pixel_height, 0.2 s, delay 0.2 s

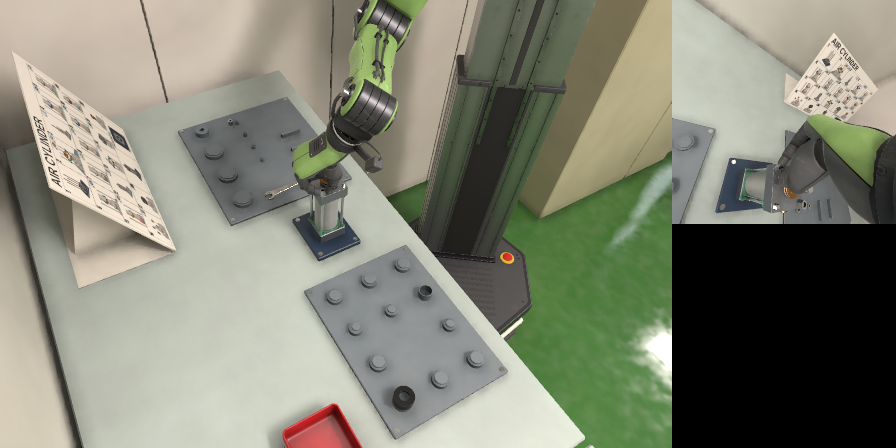R -2 721 682, 17 96 22, -98 18 -3, 0, tips 16 36 123, 16 58 125, 7 45 63, -10 43 56. Base. Camera 881, 2 77 64, 100 -3 0

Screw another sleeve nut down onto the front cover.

R322188160501527500500t501509497i501489496m500499501r500499500 B500500500
